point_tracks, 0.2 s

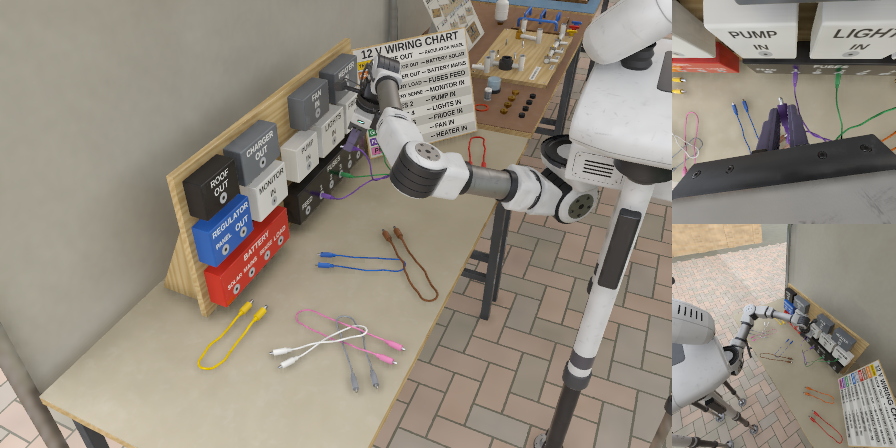R 36 -206 1570, -35 69 64, 23 -60 77, 12. Base. Camera 1051, -4 -79 -61
0: (366.4, 105.7, 1.493)
1: (347.5, 146.5, 1.558)
2: (350.1, 140.2, 1.582)
base: (0.000, 0.000, 0.000)

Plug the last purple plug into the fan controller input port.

0: (366.4, 100.3, 1.488)
1: (348.0, 139.6, 1.560)
2: (350.2, 135.8, 1.575)
